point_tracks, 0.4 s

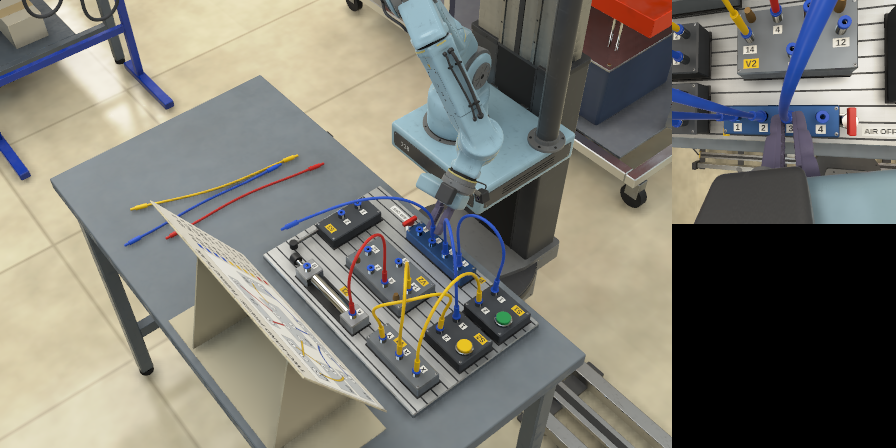R 205 7 1744, -39 88 27, -73 -48 49, 9. Base. Camera 1398, -5 -67 -74
0: (462.2, 173.5, 1.711)
1: (442.1, 229.9, 1.737)
2: (430.9, 223.1, 1.751)
base: (0.000, 0.000, 0.000)

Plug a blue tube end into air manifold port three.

0: (461.8, 174.7, 1.713)
1: (440.0, 230.0, 1.741)
2: (432.2, 225.2, 1.751)
